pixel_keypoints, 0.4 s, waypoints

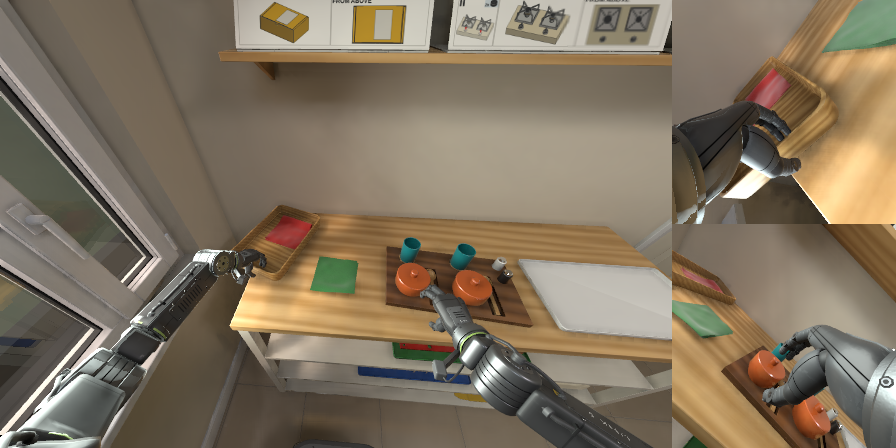R 223 205 536, -5 35 94, -9 -93 34, 52, tips 12 7 105, 20 72 105, 5 72 105, -9 34 55, -18 33 50. L -272 159 779, 1 67 74, -44 67 -60, 33, tips 12 -17 105, 20 -62 105, 5 -62 105, -8 -34 56, -18 -33 50. Base. Head 4 42. Camera 1529, 0 -74 -67

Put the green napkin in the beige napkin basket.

R621631490597653493590604493t500500500i500500500l500500499 L412537505416578501427557508t500500500i500500500m500500500r500500500l500500500 B500500500
